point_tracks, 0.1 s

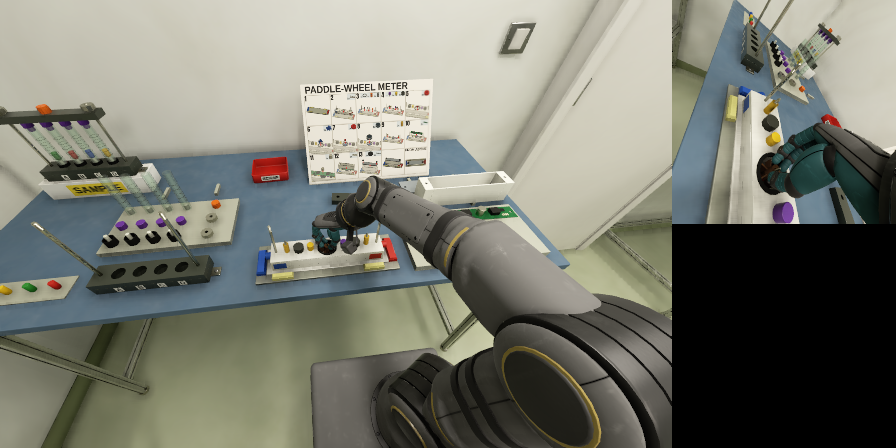R -22 48 598, 0 68 73, -83 -41 38, 9, tips 13 29 104, 20 50 105, 6 50 105. Base. Head -7 47. Camera 530, 0 -68 -73
0: (324.4, 206.5, 0.510)
1: (330.9, 245.6, 0.593)
2: (321.2, 240.3, 0.604)
3: (0.013, 0.029, 0.104)
4: (0.020, 0.050, 0.105)
5: (0.006, 0.050, 0.105)
base: (0.000, 0.000, 0.000)
head: (-0.119, 0.822)

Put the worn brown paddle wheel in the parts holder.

0: (324.1, 207.8, 0.513)
1: (329.1, 245.8, 0.597)
2: (322.4, 242.1, 0.604)
3: (0.013, 0.033, 0.103)
4: (0.020, 0.047, 0.104)
5: (0.006, 0.048, 0.104)
